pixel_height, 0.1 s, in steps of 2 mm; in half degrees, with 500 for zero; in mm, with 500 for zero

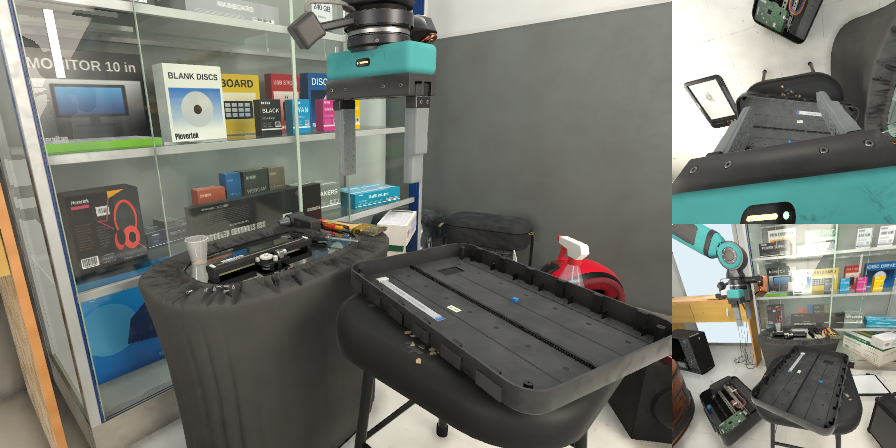R 45 61 445, 0 100 -1, -71 0 71, 82. Camera 785, -1 27 96, 100 3 0

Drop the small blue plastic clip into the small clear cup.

R419186347500501499488
